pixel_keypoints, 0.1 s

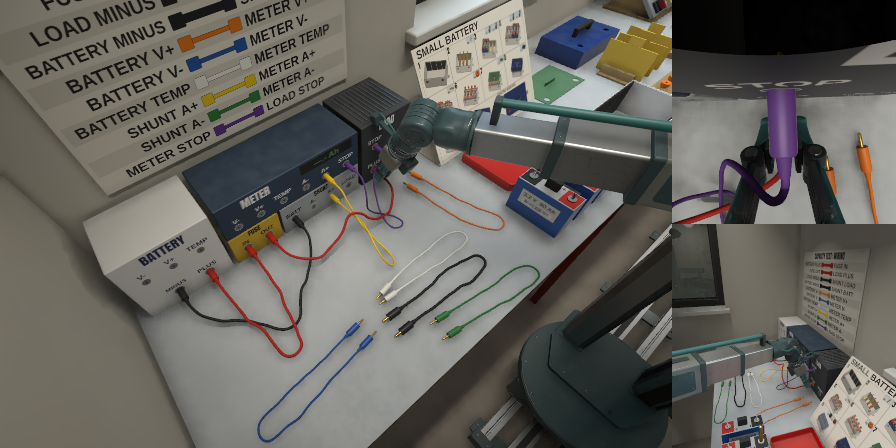R 119 -128 910, -20 30 93, 79 -52 33, 14. Base. Camera 700, -6 -60 -80

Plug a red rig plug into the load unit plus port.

R558385511539421513544416508 B500500500
